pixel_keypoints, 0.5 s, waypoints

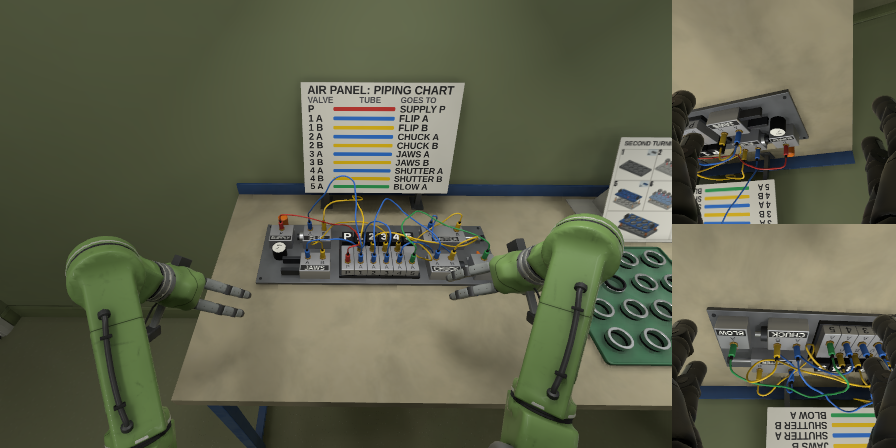R 307 121 658, -4 36 93, -100 5 -6, 126, tips 18 -73 147, 18 74 146, -18 74 146, -18 -73 146. L -253 137 654, 16 30 94, -94 -24 24, 126, tips 18 74 147, 18 -74 147, -18 -74 147, -18 74 147. Base. Head 0 46. Camera 741, 0 -70 -72

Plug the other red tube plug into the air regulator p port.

R724572478716583486647594480t500499500i500500500m500500500r500500500 L336589500t500501500i500500500m500501500r500500500 B500500500
